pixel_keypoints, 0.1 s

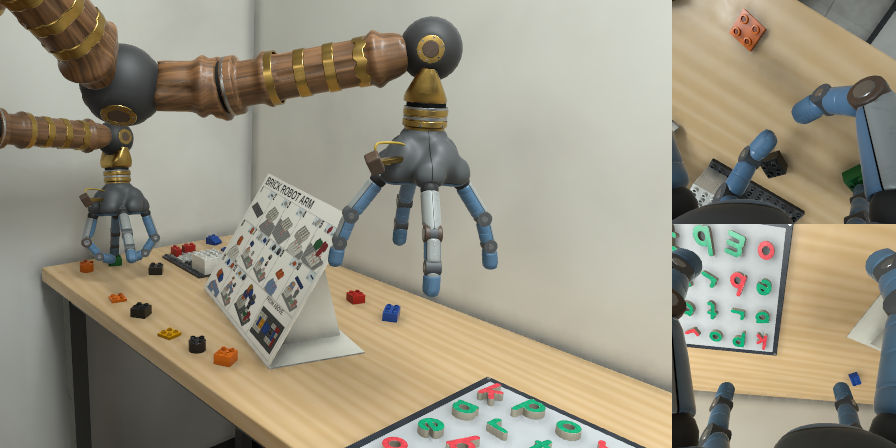R 109 46 933, -5 97 25, -9 -26 96, 195, tips 0 -110 179, 109 0 179, 0 109 179, -109 0 179. L -487 87 1516, 5 100 3, -90 6 -42, 29, tips 0 24 163, 146 0 157, 0 -24 163, -146 0 157. Base. Camera 540, 5 -97 -25

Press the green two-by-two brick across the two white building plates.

R583422500t500500500 L292478501286556502304555500t500500501i501500500m500500500r500500500 B500500500
